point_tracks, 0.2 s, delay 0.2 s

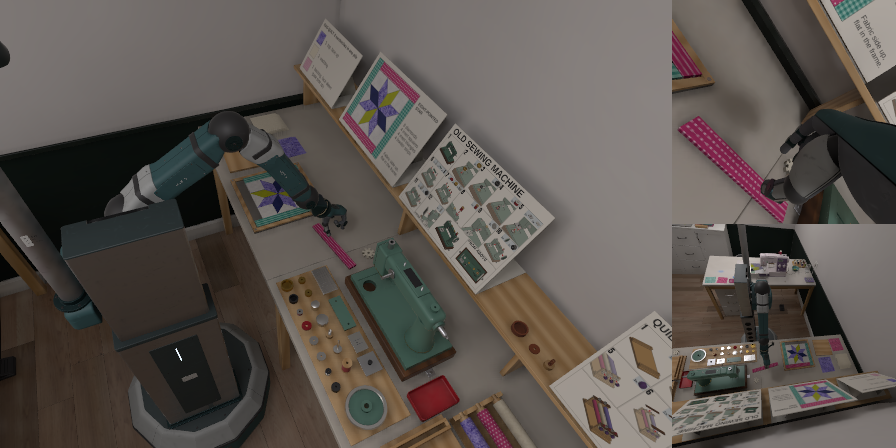R -1 20 1515, 3 76 65, 81 -40 43, 27, tips 15 18 124, 15 77 125, 6 43 74. Base. Camera 1247, 7 -66 -75
0: (333.6, 201.9, 1.436)
1: (329.2, 231.5, 1.505)
2: (340.1, 226.0, 1.525)
3: (0.015, 0.018, 0.124)
4: (0.015, 0.077, 0.125)
5: (0.006, 0.043, 0.074)
base: (0.000, 0.000, 0.000)

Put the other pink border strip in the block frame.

0: (333.1, 207.3, 1.459)
1: (328.9, 236.2, 1.527)
2: (339.5, 230.7, 1.547)
3: (0.015, 0.017, 0.124)
